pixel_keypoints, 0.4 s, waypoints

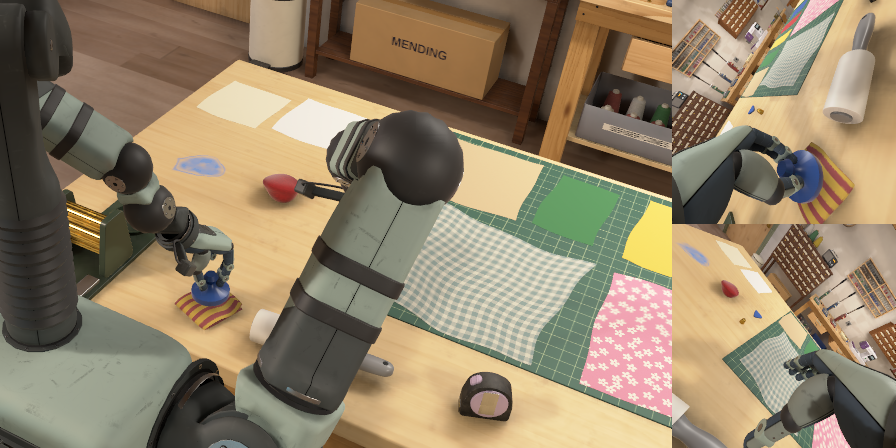R 54 26 1216, -9 79 61, 43 -52 74, 81, tips 13 -10 103, 18 89 104, 3 90 105, -11 90 102. L -192 88 1344, -9 79 61, -74 36 -57, 13, tips 11 -24 104, 20 -48 105, 6 -50 105, -8 -37 47. Camera 967, 9 -79 -61

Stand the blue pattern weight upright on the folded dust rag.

R548422500 L375507510370600512380593506t502479493i498509497m499511495r500500500
